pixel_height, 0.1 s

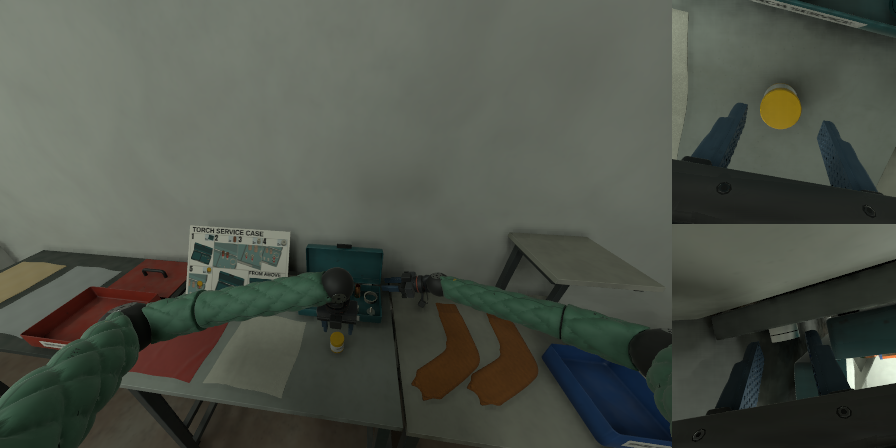R 213 695 706, -84 37 38, -42 0 -91, 39. L 5 622 443, 2 99 12, 99 0 -14, 65. Camera 717, 0 49 87, 100 0 0

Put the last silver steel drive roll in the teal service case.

R385283022 L336328093500500500500
